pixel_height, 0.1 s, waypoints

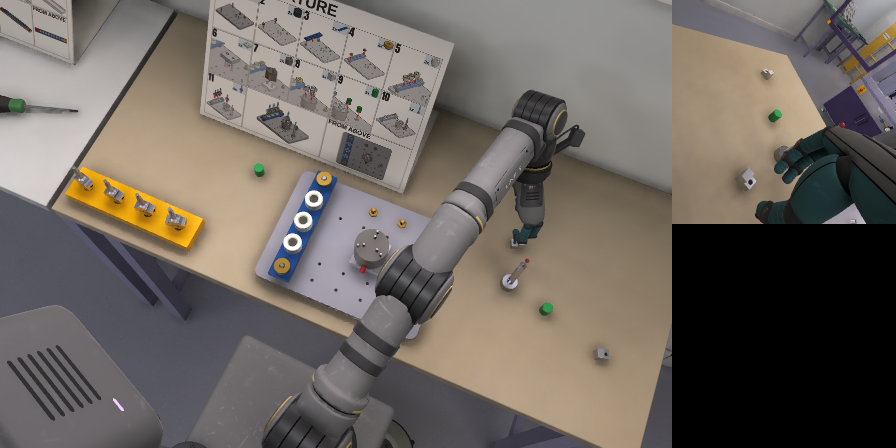R 318 1045 432, 0 99 13, 4 13 -99, 30, tips 13 18 104, 17 61 105, 4 60 105. Base. Camera 1126, 1 93 38, 100 -1 0

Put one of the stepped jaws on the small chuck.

R524234046500505500499t500500500i500500500m500499500 B500500500
